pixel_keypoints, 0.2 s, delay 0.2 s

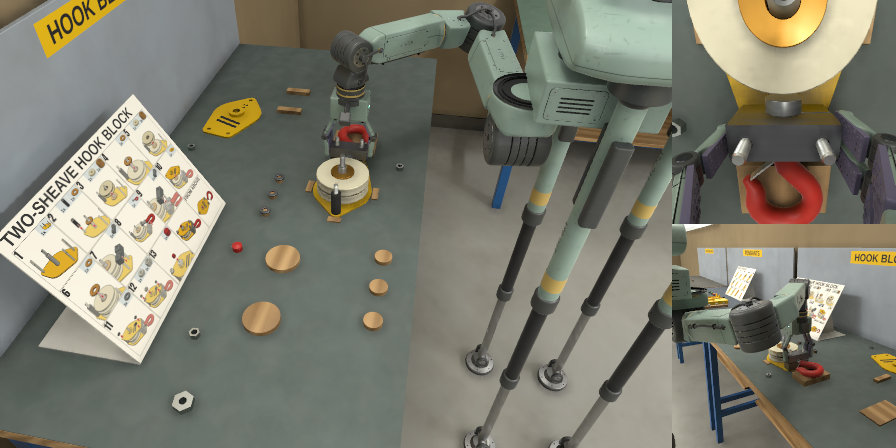R 33 -182 1231, 0 73 69, -98 -13 14, 88. Base. Camera 1603, 0 -73 -68

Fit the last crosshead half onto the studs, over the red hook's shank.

R513322501536392500489384502 B500500500
